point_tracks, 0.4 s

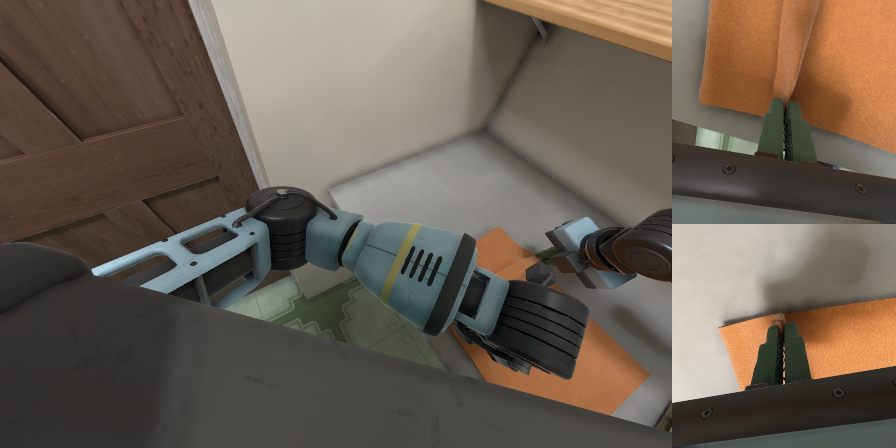R 440 70 503, 12 21 97, 46 86 -24, 4. L 233 162 436, 17 29 94, 47 82 -34, 4. Base. Head 14 55. Camera 1308, 0 -57 -82
0: (599.6, 250.5, 0.387)
1: (541.2, 251.2, 0.506)
2: (548.9, 261.4, 0.500)
10: (492.8, 317.6, 0.323)
11: (467.4, 318.7, 0.432)
12: (458.8, 306.3, 0.440)
base: (0.000, 0.000, 0.000)
head: (0.246, 0.960)

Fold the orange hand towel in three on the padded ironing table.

0: (597.7, 264.3, 0.396)
1: (540.5, 260.8, 0.516)
2: (546.4, 269.2, 0.512)
10: (492.7, 330.3, 0.333)
11: (466.5, 326.1, 0.444)
12: (459.6, 315.8, 0.450)
